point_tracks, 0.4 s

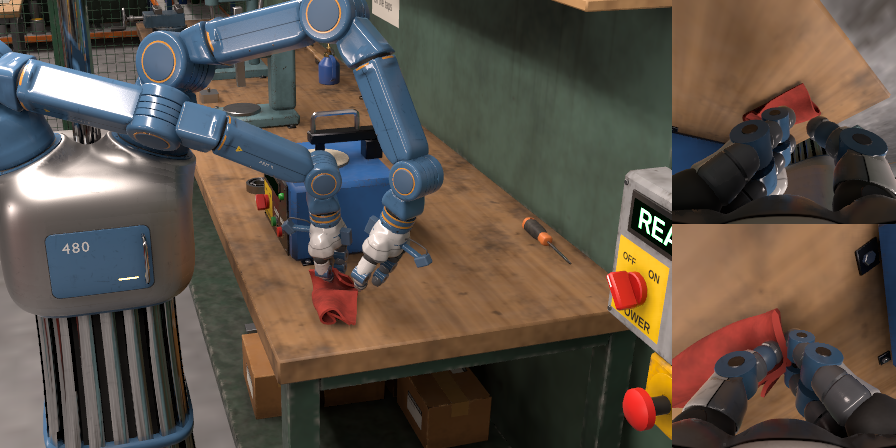R -11 88 1784, 7 82 56, 35 -55 76, 0, tips 0 -12 117, 15 8 120, -17 8 119. L 66 89 1635, -32 77 56, -56 33 -76, 10, tips 0 33 116, 15 1 115, -15 1 115. Camera 1682, 0 -92 -40
0: (324.4, 217.4, 1.717)
1: (327.5, 270.5, 1.776)
2: (331.1, 264.6, 1.792)
3: (0.000, -0.012, 0.117)
4: (0.015, 0.008, 0.120)
5: (-0.017, 0.008, 0.119)
10: (394.9, 221.0, 1.568)
11: (367.2, 274.8, 1.624)
12: (375.8, 268.8, 1.646)
13: (0.000, 0.033, 0.116)
14: (0.015, 0.001, 0.115)
15: (-0.015, 0.001, 0.115)

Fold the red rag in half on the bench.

0: (324.4, 217.4, 1.717)
1: (326.6, 272.0, 1.773)
2: (331.9, 263.2, 1.795)
3: (0.000, -0.019, 0.118)
4: (0.015, 0.015, 0.123)
5: (-0.015, 0.015, 0.122)
10: (394.8, 221.0, 1.568)
11: (367.2, 274.8, 1.624)
12: (375.7, 268.9, 1.646)
